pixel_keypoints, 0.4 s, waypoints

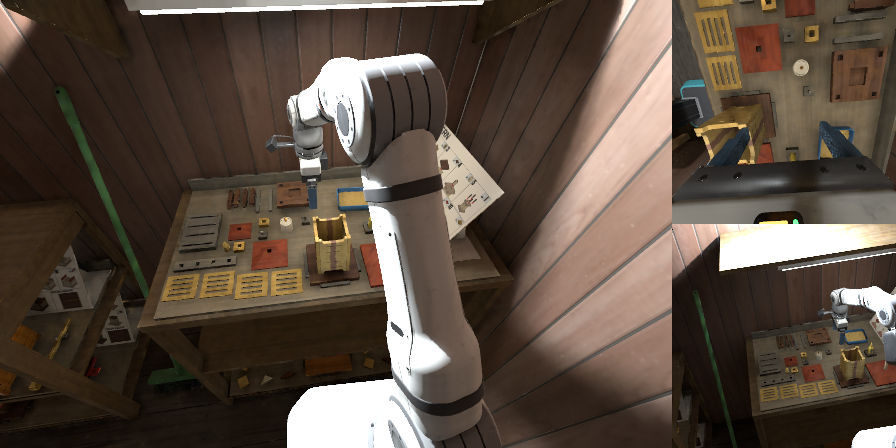R -67 -90 797, -1 69 73, -13 -72 68, 100. Head -6 46. Camera 722, 0 -69 -72

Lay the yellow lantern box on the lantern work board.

R493426390497514392491460412 E500500
